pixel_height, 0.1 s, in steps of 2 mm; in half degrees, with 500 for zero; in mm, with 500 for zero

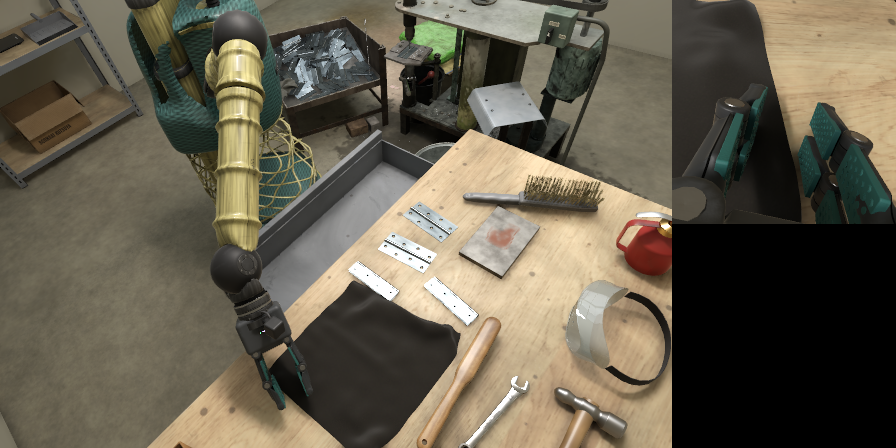R -173 738 242, 32 67 -67, -90 0 -43, 39. Camera 1673, -10 77 63, 99 13 0

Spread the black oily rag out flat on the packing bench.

R291387467500500500500
